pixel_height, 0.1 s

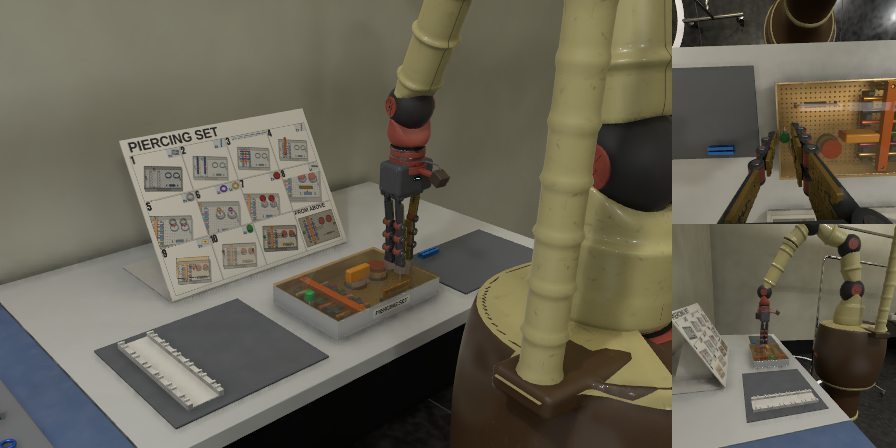R 132 547 1226, 0 100 0, -74 0 -68, 22. Base. Camera 605, 1 37 93, 100 -2 0

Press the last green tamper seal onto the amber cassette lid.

R401248063500500500507 B500500500
